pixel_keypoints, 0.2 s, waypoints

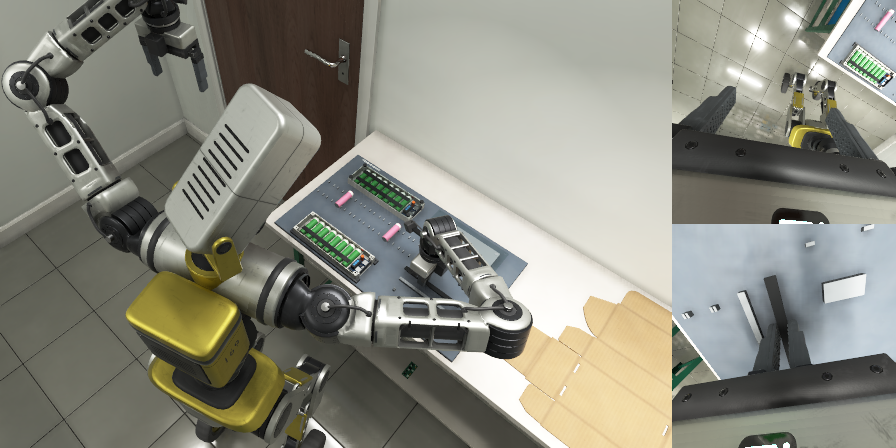R 226 140 1208, -2 60 80, 67 -59 45, 11. L -334 -315 1009, -2 60 80, 90 36 -25, 110. Base. Camera 1076, 2 -60 -80

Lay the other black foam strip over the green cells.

R595531485583576487589567485 L328201500 B500500500
